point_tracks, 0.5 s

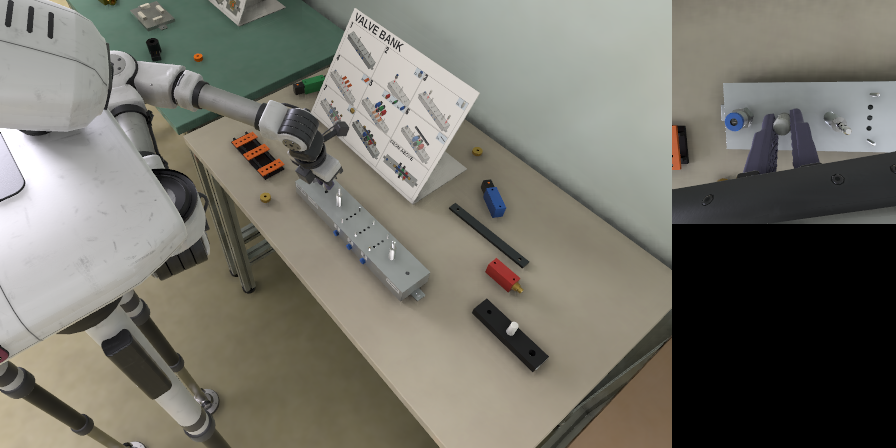R -24 -98 1142, 21 37 91, 76 52 -39, 14. Base. Camera 937, 0 -60 -80
0: (311.2, 155.4, 1.034)
1: (319.1, 177.3, 1.149)
2: (330.1, 184.4, 1.136)
base: (0.000, 0.000, 0.000)

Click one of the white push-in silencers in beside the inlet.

0: (311.4, 157.6, 1.037)
1: (321.3, 180.2, 1.150)
2: (327.8, 184.4, 1.142)
